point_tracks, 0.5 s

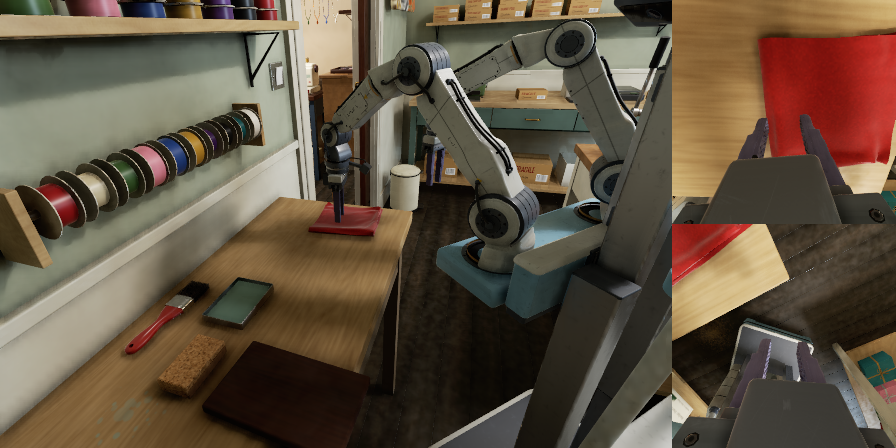R 295 -133 1070, 5 88 47, 78 -32 54, 30. L 10 -28 1056, 4 88 48, 21 -48 85, 36. Camera 537, -4 -88 -48
0: (436.3, 139.2, 1.013)
1: (427.5, 180.9, 1.056)
2: (437.9, 176.6, 1.083)
10: (337.0, 175.7, 0.998)
11: (340.4, 209.4, 1.080)
12: (336.5, 218.0, 1.032)

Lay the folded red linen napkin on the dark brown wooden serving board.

0: (436.1, 139.2, 1.014)
1: (427.3, 180.9, 1.056)
2: (437.8, 176.6, 1.083)
10: (337.6, 177.9, 0.989)
11: (341.5, 211.8, 1.070)
12: (337.1, 220.5, 1.023)
